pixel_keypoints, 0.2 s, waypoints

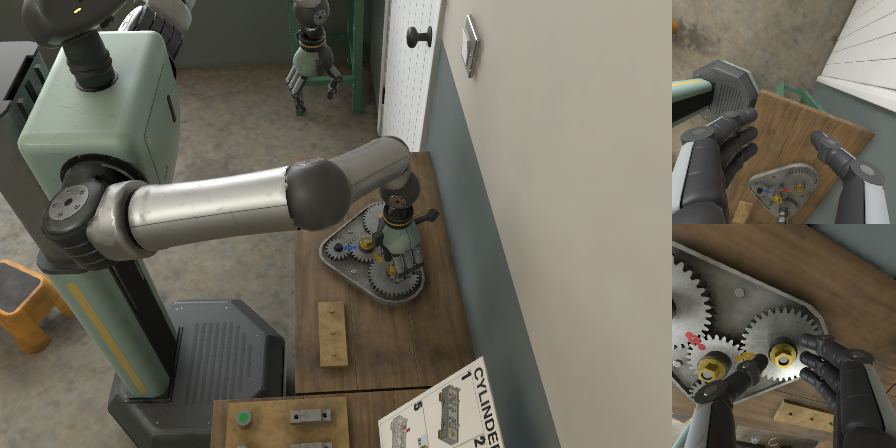R 129 87 1248, 4 67 75, 51 63 -59, 36, tips 0 -28 145, 23 26 146, 0 26 147, -23 26 147. L -51 -310 1400, 1 62 78, 94 -27 20, 60, tips 0 40 145, 23 -38 147, 0 -38 147, -23 -38 147. Base. Camera 1093, -1 -62 -78

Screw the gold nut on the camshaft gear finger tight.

R560504500552547499564570502t500505500i500495500m500494500r500495500 L476247500493305499464315500t500500500i500500500m500500500r500500500 B500500500
